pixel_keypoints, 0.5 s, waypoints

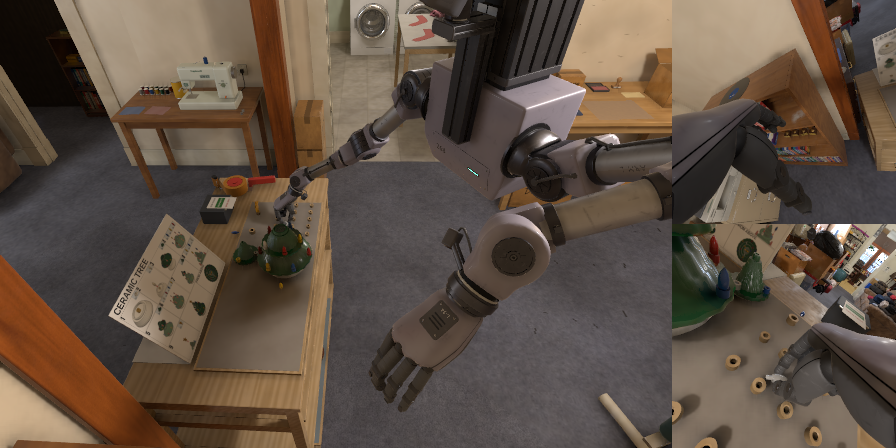R -215 -10 1651, 9 81 58, -98 17 -8, 0, tips 15 35 124, 21 58 126, 5 44 72, -11 40 64, -27 38 58. L 112 197 561, 4 73 68, 89 -33 31, 96, tips 15 12 123, 26 -105 124, 5 -106 125, -16 -106 122, -40 -102 103. Base. Camera 1996, -4 -73 -68

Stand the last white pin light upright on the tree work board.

R445454492451489492448490493t501506499i500493497m500500497r500501498l500500498 L585629500 B500500500
